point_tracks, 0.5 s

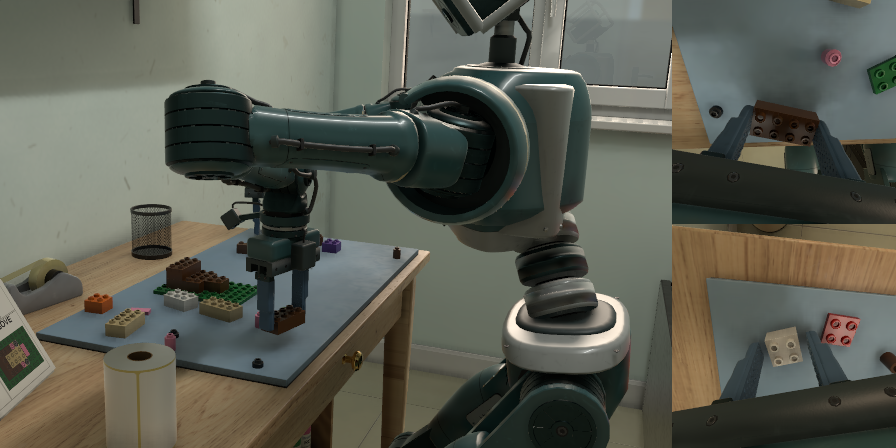R -145 11 1724, -4 97 23, 100 4 -1, 48. L -76 130 1124, -3 97 23, 57 -17 80, 63. Base. Camera 449, 4 -97 -23
0: (270.6, 174.5, 1.696)
1: (254.2, 227.4, 1.724)
2: (284.8, 228.7, 1.723)
10: (283.6, 232.7, 1.096)
11: (299.5, 306.2, 1.157)
12: (263.5, 321.3, 1.091)
base: (0.000, 0.000, 0.000)

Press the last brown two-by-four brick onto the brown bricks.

0: (270.5, 174.6, 1.696)
1: (254.1, 227.5, 1.724)
2: (284.7, 228.9, 1.723)
10: (254.5, 209.8, 1.158)
11: (267.1, 281.0, 1.217)
12: (238.9, 293.1, 1.156)
